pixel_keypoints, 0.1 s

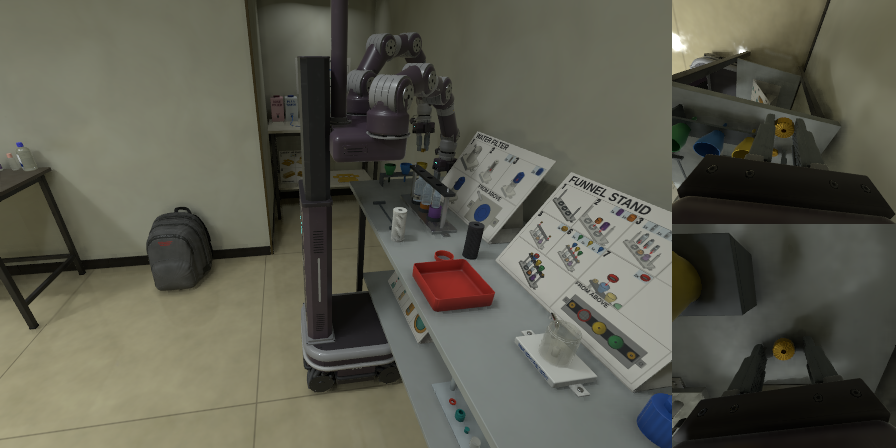R 477 -176 1465, 0 89 46, 95 -14 29, 53. L 426 -371 1595, 4 95 30, 97 -11 21, 27. Base. Camera 533, 0 -89 -46

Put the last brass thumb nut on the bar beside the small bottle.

R608402500599442502610439498 L586348500588386499582387501
